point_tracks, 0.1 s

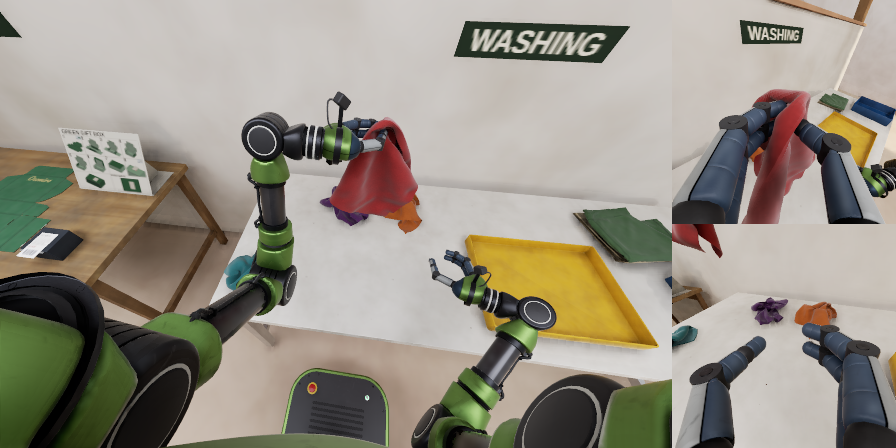R 320 108 702, -34 -57 75, 94 -27 21, 40, tips 0 -29 146, 12 28 147, -12 28 147. L 93 -197 499, 79 -36 50, 60 63 -49, 0, tips 0 6 146, 12 -6 148, -12 -6 147. Base. Head 8 52. Camera 862, 0 -61 -79
0: (471.3, 289.5, 0.612)
1: (432.1, 261.6, 0.696)
2: (448.6, 255.6, 0.708)
3: (0.000, -0.029, 0.146)
4: (0.012, 0.028, 0.147)
5: (-0.012, 0.028, 0.147)
10: (334.5, 142.1, 0.439)
11: (381.5, 133.9, 0.494)
12: (375.1, 129.9, 0.504)
13: (0.000, 0.006, 0.146)
14: (0.012, -0.006, 0.148)
15: (-0.012, -0.006, 0.147)
base: (0.000, 0.000, 0.000)
head: (0.140, 0.907)

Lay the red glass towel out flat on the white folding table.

0: (471.6, 287.7, 0.608)
1: (432.1, 258.8, 0.687)
2: (448.7, 252.5, 0.701)
3: (0.000, -0.029, 0.145)
10: (334.5, 142.1, 0.438)
11: (381.5, 133.8, 0.494)
12: (375.1, 129.8, 0.504)
13: (0.000, -0.027, 0.124)
14: (0.012, 0.023, 0.131)
15: (-0.012, 0.020, 0.132)
